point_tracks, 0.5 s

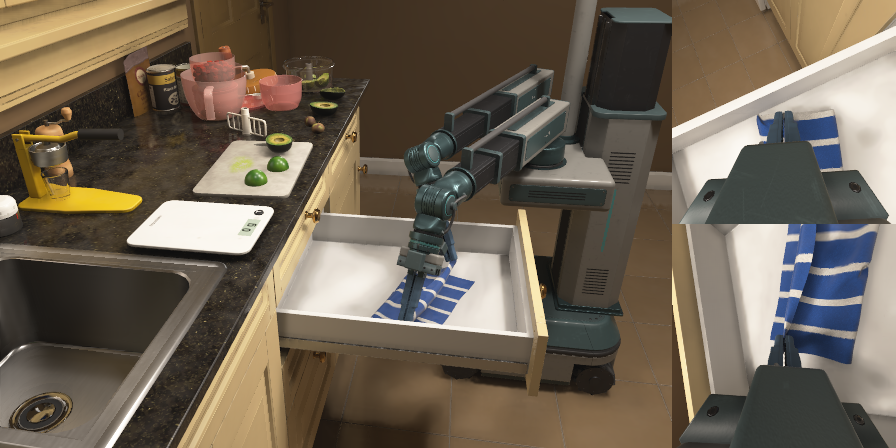R 267 74 1383, 28 96 -1, -78 23 58, 2. L 139 188 1185, -25 97 2, -85 -23 47, 2. Camera 1420, -3 -88 -48
0: (435.2, 205.4, 1.384)
1: (453.7, 253.9, 1.376)
2: (445.2, 255.8, 1.389)
10: (419.7, 258.7, 1.183)
11: (399.6, 315.1, 1.190)
12: (409.7, 318.4, 1.179)

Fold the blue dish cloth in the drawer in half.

0: (434.8, 214.6, 1.395)
1: (453.7, 262.6, 1.387)
2: (444.4, 264.6, 1.401)
10: (419.5, 269.0, 1.195)
11: (399.1, 324.6, 1.202)
12: (410.2, 328.3, 1.191)
